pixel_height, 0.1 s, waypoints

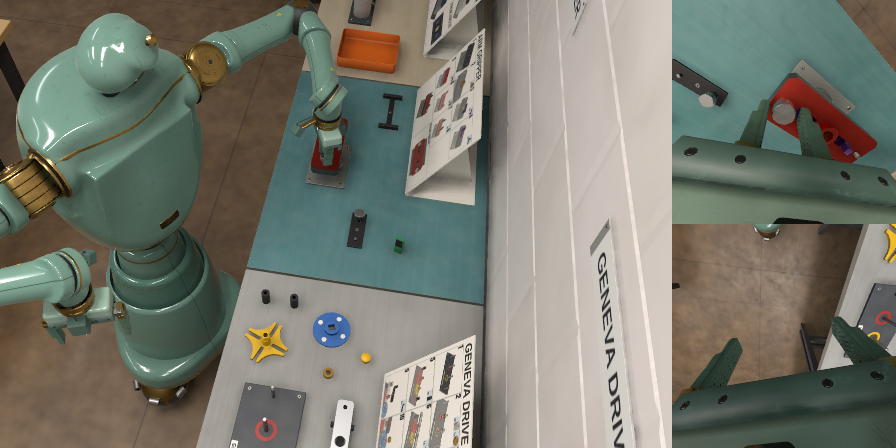R -410 1129 536, 0 100 0, 98 0 18, 110. L 23 1273 1119, 0 100 0, -27 0 96, 35. Base. Camera 1407, 3 82 58, 100 -4 0

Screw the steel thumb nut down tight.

R093331278500498500500 L325154135500468499500 B500500500
